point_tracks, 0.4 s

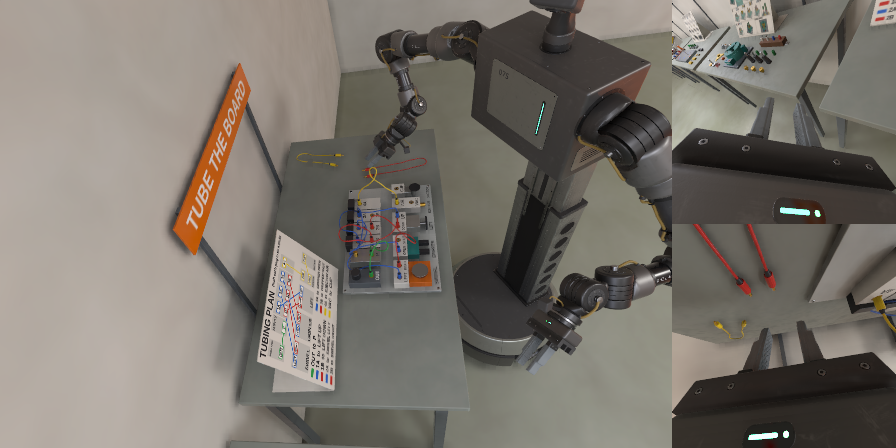R 136 -257 1641, -60 58 55, 14 75 -65, 36. L 445 325 935, -58 81 7, -17 -20 96, 28. Base. Camera 2083, -18 -61 -77
0: (388.0, 139.5, 1.575)
1: (367.0, 155.7, 1.659)
2: (369.6, 164.6, 1.623)
10: (558.5, 321.7, 0.926)
11: (520.2, 357.3, 0.958)
12: (533.3, 368.6, 0.911)
base: (0.000, 0.000, 0.000)

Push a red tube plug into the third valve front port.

0: (390.3, 148.0, 1.610)
1: (368.7, 162.4, 1.693)
2: (371.0, 171.4, 1.657)
10: (558.5, 321.8, 0.926)
11: (520.2, 357.3, 0.958)
12: (533.3, 368.6, 0.911)
